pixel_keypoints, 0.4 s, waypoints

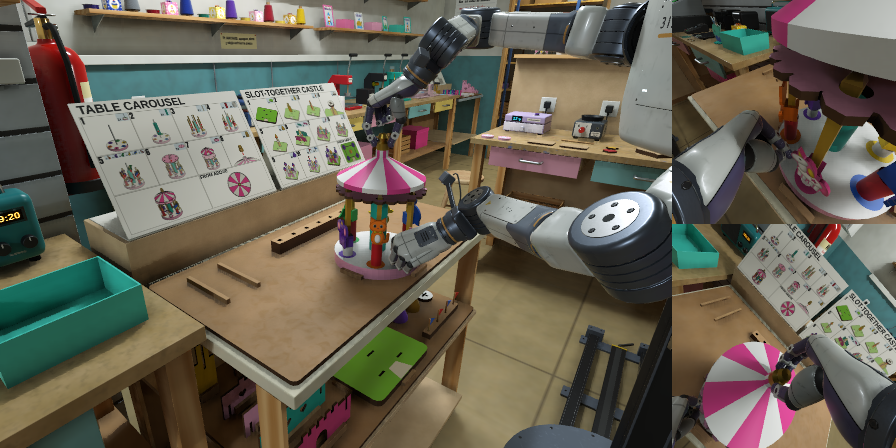R 103 -182 877, -1 92 38, -92 -16 35, 18, tips 16 29 124, 24 63 125, 7 61 125, -10 43 56, -22 42 51. L 135 80 892, -22 54 81, 93 -13 34, 0, tips 9 -52 121, 19 -43 123, 6 -46 63, -10 -43 56, -22 -42 51. Base. Camera 471, 0 -92 -39

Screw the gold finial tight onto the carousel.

R548289500550376501540375500t504528489i498486495m499487494r500499500l501499501 L580514502563555502555557502t507494498i501507497m500501500r500500500l500500500
